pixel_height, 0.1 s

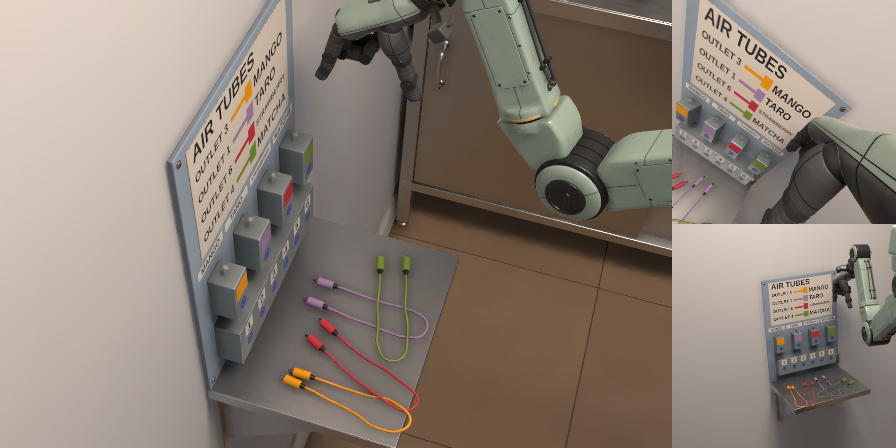R 53 911 1028, 0 100 0, -94 0 33, 81, tips 20 -13 147, 20 121 150, 8 52 90, -14 48 81. Camera 1291, 1 77 64, 100 -1 0

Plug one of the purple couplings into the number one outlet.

R365080379500507502492t500507501i500494500m500500500r500500499
